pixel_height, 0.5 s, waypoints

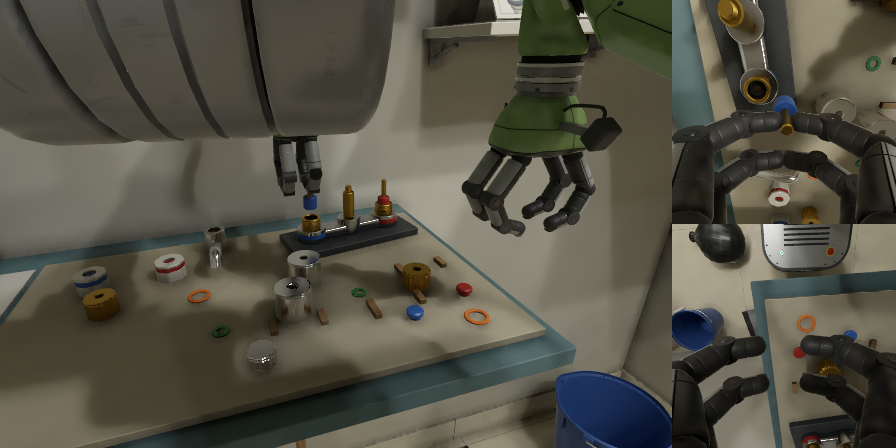R 209 199 424, 0 100 0, -97 0 -24, 26, tips 19 -21 131, 18 21 131, -18 21 130, -18 -21 130. L -66 211 597, 0 100 -2, 27 -1 -96, 5, tips 18 12 131, 18 -9 130, -18 -7 129, -18 7 129. Base. Camera 336, -1 41 91, 100 3 0

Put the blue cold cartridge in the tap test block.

R521227137t500499500i500501500m500500500r500500500 L298193111502513500495t500498499i500503499m500501500r500498500 B500500500
